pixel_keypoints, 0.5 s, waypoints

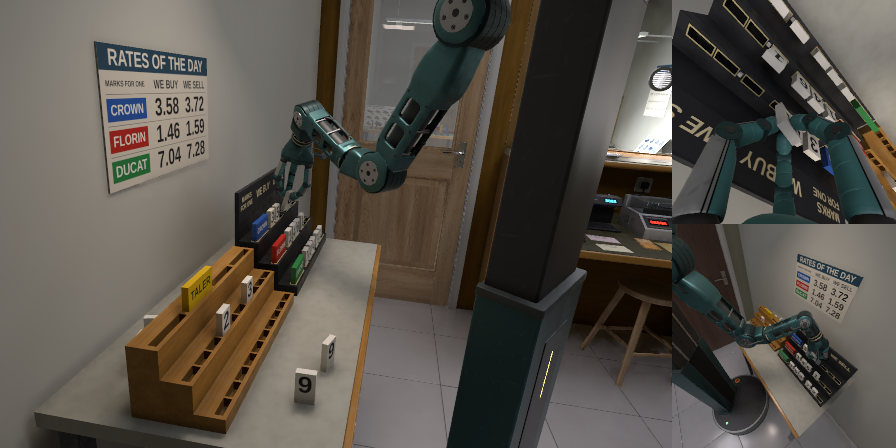R -135 -88 1215, -26 91 32, 10 35 -93, 12, tips 0 -13 151, 15 9 153, -11 6 150. Base. Camera 503, 7 -95 -31

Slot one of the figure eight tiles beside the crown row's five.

R450393502443453497445457508t500504498i486492493m506496496 B500500500
